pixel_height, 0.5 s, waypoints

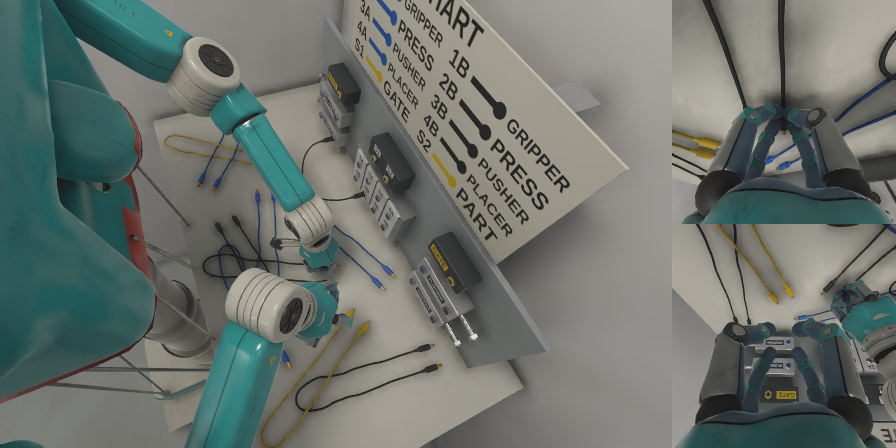R 39 587 138, 40 90 17, 29 -30 91, 30, tips 0 -22 123, 22 0 123, 0 21 123, -22 0 123. L 36 747 291, 17 98 -1, -65 12 75, 9, tips 0 8 124, 10 0 124, 0 -14 124, -13 0 124. Base. Camera 764, 8 88 47, 100 -9 0

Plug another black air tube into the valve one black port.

R328313177500500500501t500500499i501500500m500501500r499500500 L323263017500500500491t500491495i485500492m500517492r518500491 B500500500
